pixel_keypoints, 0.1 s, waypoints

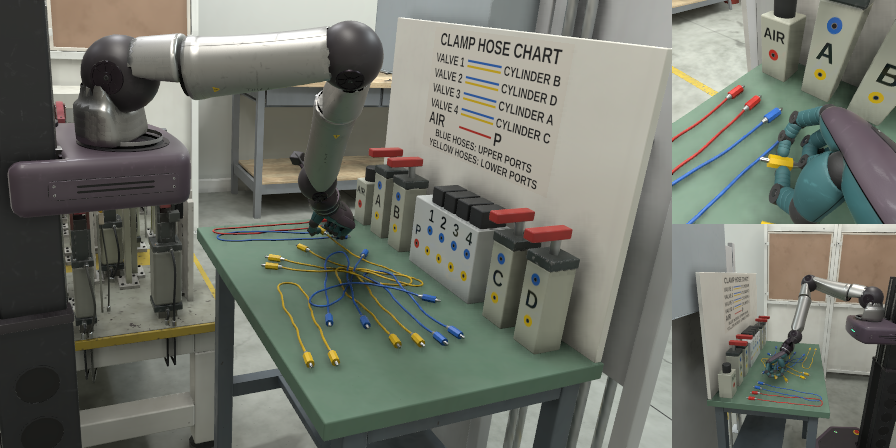R -34 23 1462, -38 66 65, 77 -16 61, 1, tips 17 34 106, 24 57 108, 7 44 66, -9 40 58, -21 40 53. Base. Camera 1393, 7 -94 -33

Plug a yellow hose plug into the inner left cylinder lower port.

R502451486487505496494504491t502515491i498485490m500500497r500501498l500501499 B500500500
